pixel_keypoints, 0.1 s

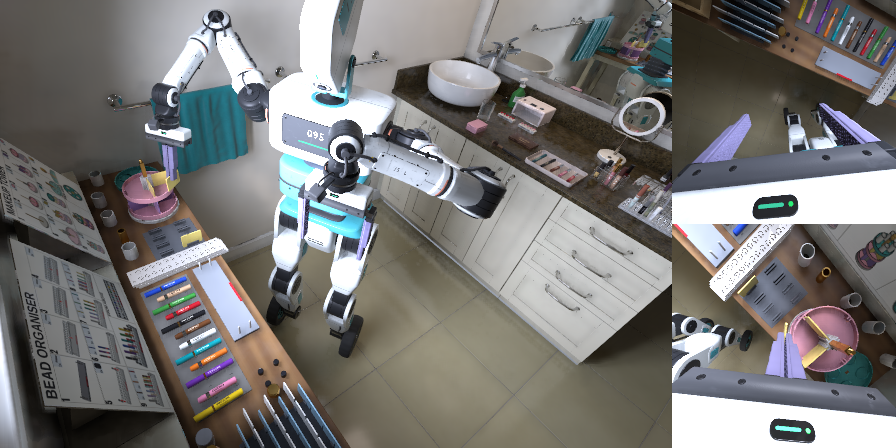R -539 -158 1242, -16 84 51, -96 -25 12, 2. L -10 41 846, -10 72 68, -92 -34 22, 128. Base. Camera 961, 10 -72 -68

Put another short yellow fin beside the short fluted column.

R324354500331407503327407500 L500465500465509500525543500 B500500500
